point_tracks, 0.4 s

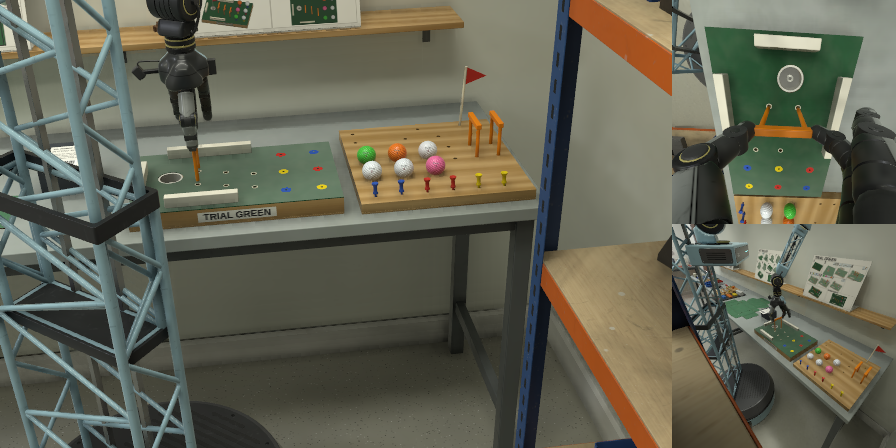R -302 -197 1783, 4 86 50, -12 -49 86, 72, tips 0 -50 176, 30 102 174, 0 46 178, -30 94 177. Base. Camera 832, -3 -87 -50
0: (183.8, 75.0, 1.722)
1: (190.6, 138.2, 1.743)
2: (191.8, 120.8, 1.822)
3: (0.000, -0.050, 0.176)
4: (0.030, 0.102, 0.174)
5: (0.000, 0.046, 0.178)
6: (-0.030, 0.094, 0.177)
base: (0.000, 0.000, 0.000)

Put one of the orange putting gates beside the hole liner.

0: (184.4, 78.5, 1.726)
1: (191.3, 140.0, 1.753)
2: (192.3, 125.2, 1.819)
3: (0.000, -0.034, 0.174)
4: (0.030, 0.108, 0.170)
5: (0.000, 0.023, 0.174)
